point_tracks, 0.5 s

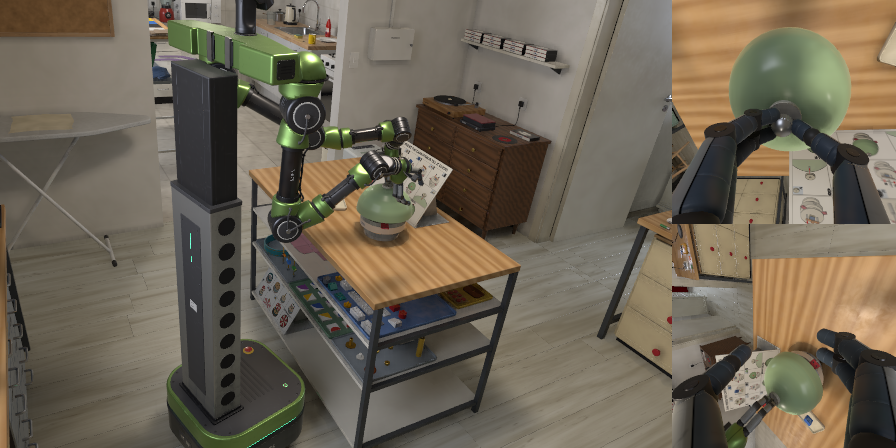R 272 -114 1905, 47 57 67, -63 75 -21, 72, tips 0 -45 146, 12 44 147, -12 44 147. L 213 -181 2196, -6 92 39, -28 -39 88, 12, tips 0 15 144, 12 -13 145, -12 -14 145. Base. Camera 1093, 9 -88 -47
0: (398.7, 168.9, 1.824)
1: (419.6, 181.1, 1.914)
2: (404.1, 200.3, 1.895)
3: (0.000, -0.045, 0.146)
4: (0.012, 0.044, 0.147)
5: (-0.012, 0.044, 0.147)
10: (390.0, 150.1, 2.149)
11: (385.8, 177.4, 2.210)
12: (388.6, 179.9, 2.183)
13: (0.000, 0.015, 0.144)
14: (0.012, -0.013, 0.145)
15: (-0.012, -0.014, 0.145)
base: (0.000, 0.000, 0.000)

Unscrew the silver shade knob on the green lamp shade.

0: (399.1, 169.2, 1.824)
1: (419.9, 181.3, 1.914)
2: (404.4, 200.6, 1.895)
3: (0.000, -0.046, 0.146)
10: (389.8, 149.9, 2.147)
11: (385.6, 177.6, 2.204)
12: (389.0, 179.0, 2.190)
13: (0.000, -0.009, 0.132)
14: (0.012, 0.006, 0.137)
15: (-0.012, 0.005, 0.137)
